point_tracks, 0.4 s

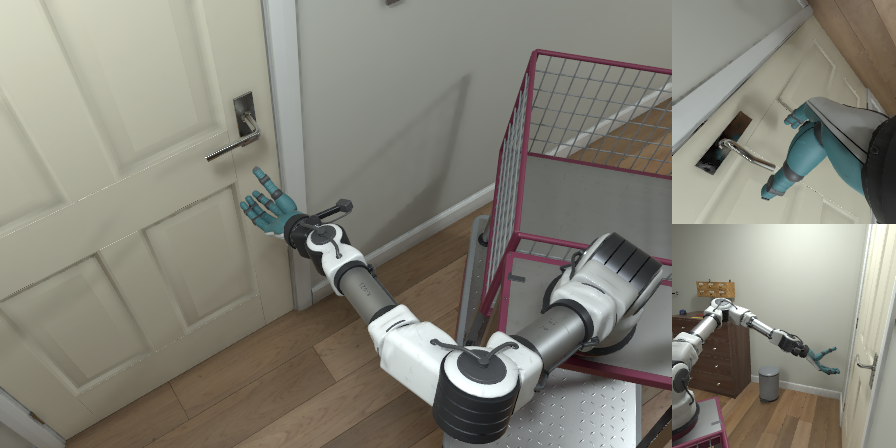R -153 -73 1366, -66 -73 18, -15 36 92, 96, tips 15 -12 123, 21 105 124, 4 107 125, -13 107 122. Camera 2131, 1 -52 -85
0: (296.2, 230.5, 1.345)
1: (257.0, 171.8, 1.313)
2: (254.0, 196.8, 1.420)
3: (0.015, -0.012, 0.123)
4: (0.021, 0.105, 0.124)
5: (0.004, 0.107, 0.125)
6: (-0.013, 0.107, 0.122)

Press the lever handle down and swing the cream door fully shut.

done
